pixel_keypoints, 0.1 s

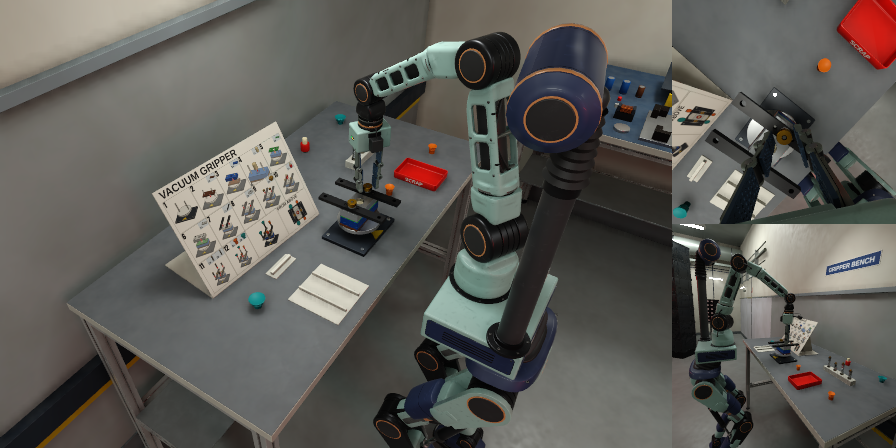R 88 -116 1450, 0 76 65, 93 -24 27, 35. Base. Camera 1857, 0 -76 -65

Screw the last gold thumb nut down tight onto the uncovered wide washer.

R532381500522440497538432502 B500500500
